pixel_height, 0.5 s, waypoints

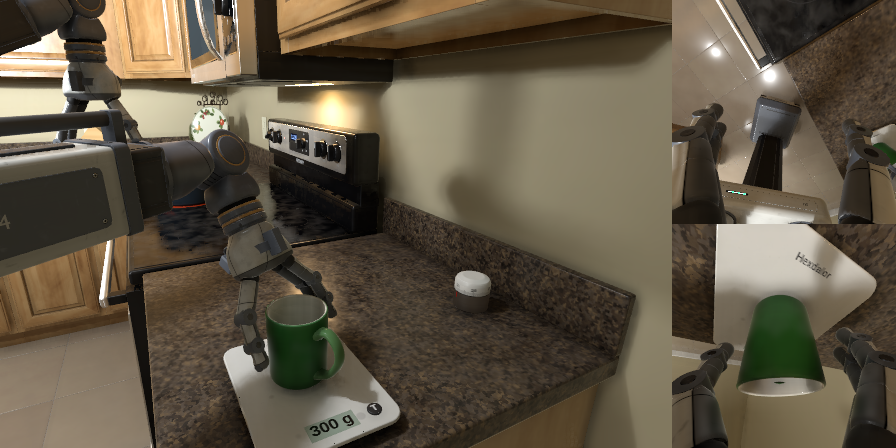R -53 294 451, 42 87 -28, 55 0 83, 113, tips 0 -66 146, 12 64 146, -12 64 147. L -421 96 723, 0 100 0, 100 0 -10, 126, tips 0 75 145, 12 -74 147, -12 -74 147. Camera 371, 0 31 95, 100 0 0

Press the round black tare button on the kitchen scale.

R291300120504500504501i500500500m500500500 L102149275
